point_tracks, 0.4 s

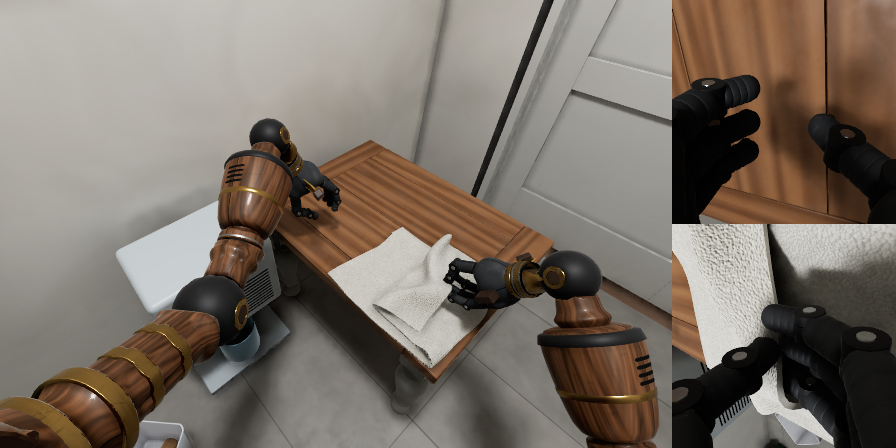R 244 126 699, -42 21 88, 53 85 4, 1, tips 0 -12 144, 23 -3 144, 0 7 148, -23 -2 145. L -36 -40 826, 39 53 75, -77 63 -5, 30, tips 0 25 145, 23 -23 146, 0 -23 147, -23 -23 146. Head 3 46. Camera 1104, 0 -70 -72
0: (502.0, 280.2, 0.593)
1: (450.0, 279.6, 0.699)
2: (455.3, 288.2, 0.700)
3: (0.000, -0.012, 0.144)
4: (0.023, -0.003, 0.144)
5: (0.000, 0.007, 0.148)
6: (-0.023, -0.002, 0.145)
10: (296.8, 175.3, 0.736)
11: (312.5, 213.0, 0.825)
12: (328.1, 200.2, 0.827)
13: (0.000, 0.025, 0.145)
14: (0.023, -0.023, 0.146)
15: (0.000, -0.023, 0.147)
16: (-0.023, -0.023, 0.146)
head: (0.050, 0.798)

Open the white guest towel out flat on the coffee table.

0: (532.8, 305.0, 0.571)
1: (472.9, 298.2, 0.676)
2: (477.5, 306.5, 0.677)
3: (0.000, -0.001, 0.139)
4: (0.023, -0.002, 0.144)
5: (0.000, -0.003, 0.144)
6: (-0.023, -0.005, 0.144)
10: (327.5, 188.9, 0.740)
11: (348.0, 228.0, 0.812)
12: (363.2, 214.6, 0.810)
13: (0.000, 0.024, 0.145)
15: (0.000, -0.022, 0.146)
16: (-0.023, -0.024, 0.146)
